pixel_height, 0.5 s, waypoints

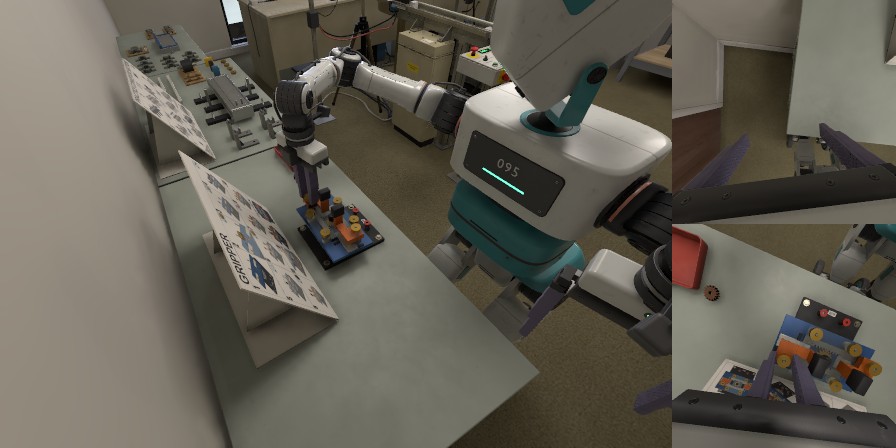R -97 543 610, 0 100 0, 69 0 -73, 29. L 303 444 153, 0 100 0, -70 0 71, 128. Base. Camera 651, -4 73 68, 100 5 0

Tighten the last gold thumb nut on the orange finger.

R308195108500502500471 L581360207 B500500500
